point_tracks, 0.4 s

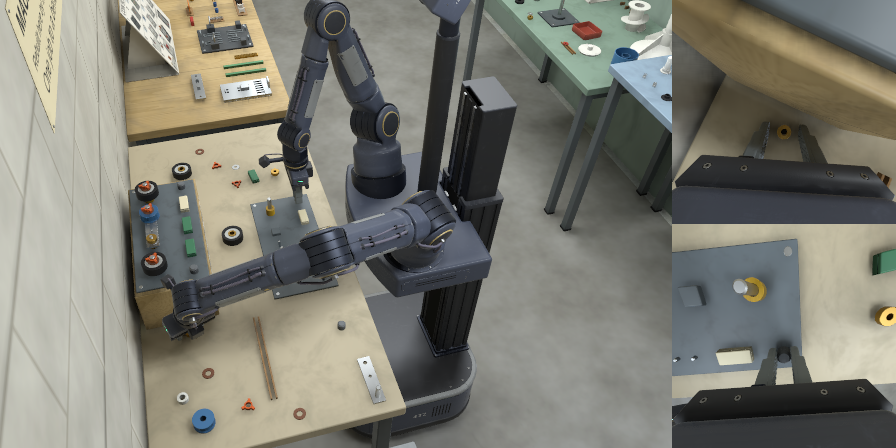R -111 -80 1865, 0 70 71, -26 -69 68, 19. L -355 256 1549, -21 43 88, 82 -41 40, 41. Camera 1304, 0 -70 -71
0: (294.8, 163.6, 1.779)
1: (298.2, 199.7, 1.852)
2: (295.2, 190.9, 1.878)
10: (188.1, 314.2, 1.444)
11: (199.1, 323.3, 1.562)
12: (175.9, 335.4, 1.537)

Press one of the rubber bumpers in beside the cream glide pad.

0: (295.0, 165.3, 1.784)
1: (297.6, 199.1, 1.863)
2: (296.1, 194.6, 1.876)
10: (188.0, 314.0, 1.444)
11: (199.0, 323.1, 1.561)
12: (175.9, 335.3, 1.537)
